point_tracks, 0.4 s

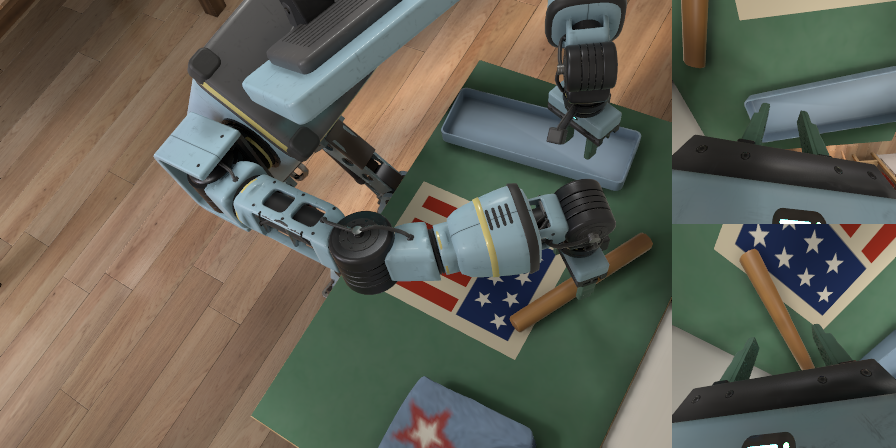R 387 76 1142, 22 45 87, -28 -82 49, 75. L 425 -141 1215, 23 45 87, -60 -64 48, 40. Base. Camera 1206, -23 -45 -86
0: (576.8, 238.1, 1.038)
1: (583.8, 294.7, 1.119)
2: (558.1, 245.0, 1.166)
10: (583.7, 101.3, 1.111)
11: (565.0, 132.4, 1.229)
12: (591.3, 152.4, 1.200)
base: (0.000, 0.000, 0.000)

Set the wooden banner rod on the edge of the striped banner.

0: (588.3, 241.8, 1.070)
1: (601.1, 293.8, 1.150)
2: (563.9, 251.3, 1.198)
10: (591.6, 106.3, 1.118)
11: (568.5, 140.5, 1.235)
12: (601.2, 153.0, 1.210)
